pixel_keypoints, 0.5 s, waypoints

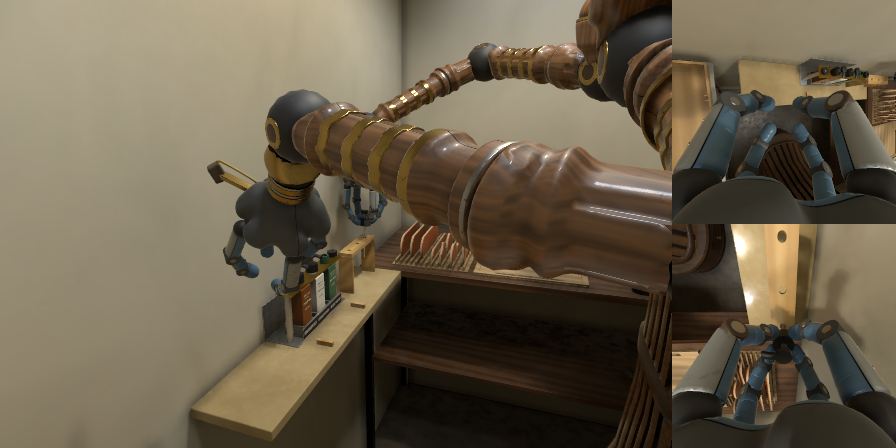R 88 -15 1435, 0 96 28, -36 -26 90, 26, tips 0 -23 178, 22 0 178, 0 22 178, -23 0 178. L -100 65 734, -22 62 75, -35 -77 53, 43, tips 0 31 179, 31 0 179, 0 -31 179, -31 0 179. Base. Camera 552, -4 -96 -27

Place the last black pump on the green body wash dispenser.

R524378464525439469521437460t500508496i487500493m499487493r513500493 L447489500431534502443586498t500500500i500500500m500500500r500500500 B500500500
